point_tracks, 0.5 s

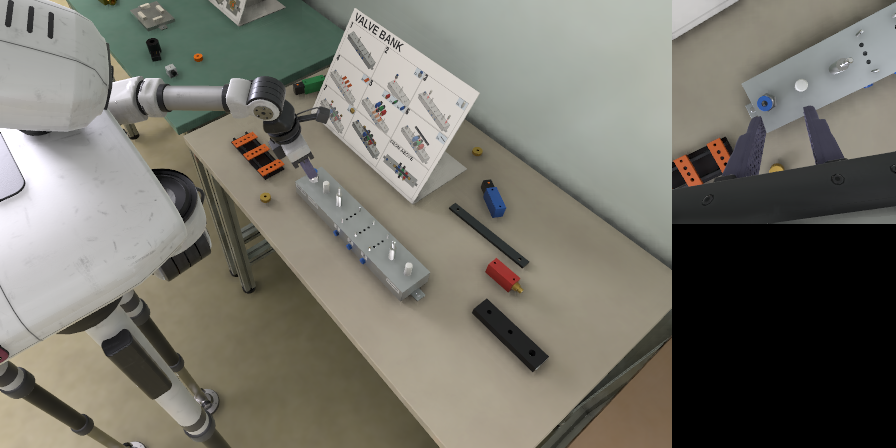R -65 -131 1116, 30 47 83, 40 73 -56, 40. Base. Camera 937, 0 -60 -80
0: (286.3, 131.9, 1.017)
1: (301.6, 156.4, 1.133)
2: (311.4, 173.9, 1.100)
base: (0.000, 0.000, 0.000)

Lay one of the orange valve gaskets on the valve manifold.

0: (252.1, 122.7, 1.089)
1: (265.8, 145.9, 1.207)
2: (278.1, 160.6, 1.177)
